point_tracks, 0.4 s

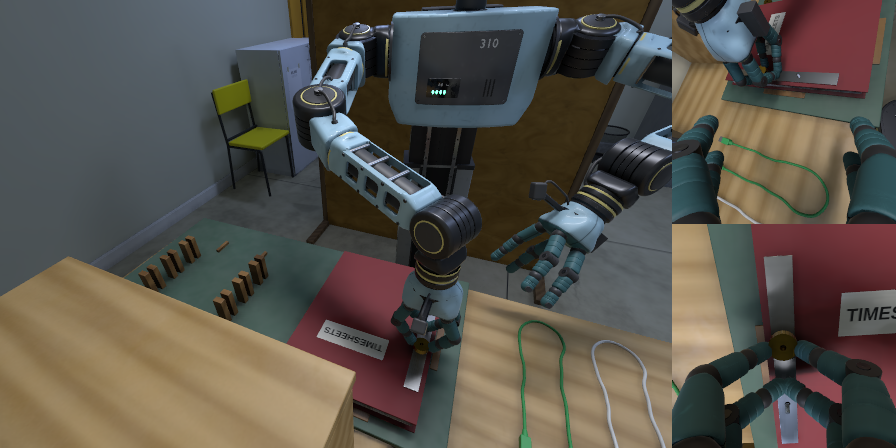R 148 183 535, 4 82 58, -89 -23 39, 17, tips 18 -17 129, 19 16 130, -19 5 127, -19 -5 126. L 301 82 522, -61 75 26, 14 -23 96, 112, tips 18 66 131, 19 -66 131, -19 -67 131, -19 66 131. Base. Camera 519, -5 -82 -57
0: (433.4, 281.5, 0.466)
1: (435.0, 336.5, 0.528)
2: (412.8, 328.5, 0.543)
3: (0.018, -0.017, 0.129)
4: (0.019, 0.016, 0.130)
5: (-0.019, 0.005, 0.127)
6: (-0.019, -0.005, 0.126)
10: (579.3, 217.8, 0.490)
11: (504.5, 259.6, 0.585)
12: (538.9, 290.6, 0.458)
13: (0.018, 0.066, 0.131)
14: (0.019, -0.066, 0.131)
15: (-0.019, -0.067, 0.131)
16: (-0.019, 0.066, 0.131)
base: (0.000, 0.000, 0.000)

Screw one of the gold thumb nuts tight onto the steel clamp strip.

0: (442.7, 289.9, 0.452)
1: (433.3, 347.7, 0.511)
2: (429.6, 335.8, 0.529)
3: (0.018, 0.004, 0.119)
4: (0.019, -0.013, 0.114)
5: (-0.019, -0.016, 0.113)
6: (-0.019, 0.016, 0.113)
10: (579.0, 218.0, 0.490)
11: (504.3, 259.9, 0.585)
12: (538.6, 290.9, 0.458)
base: (0.000, 0.000, -0.001)
